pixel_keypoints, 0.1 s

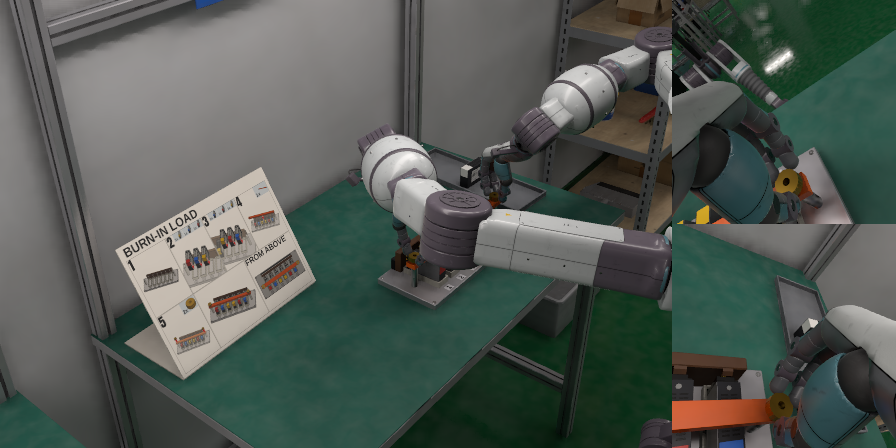R 402 -80 2081, 3 84 54, -32 -51 80, 18, tips 14 37 152, 34 78 154, 9 74 153. L 179 64 1868, 4 84 54, -75 -33 57, 21, tips 20 -36 153, 34 -79 155, 8 -75 154. Base. Camera 1176, -3 -84 -54

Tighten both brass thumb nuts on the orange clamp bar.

R661389500661458498653445501t502497500i500503500m500503500 L579473500569536500586547498t500502500i500496500m500497499 B500500500
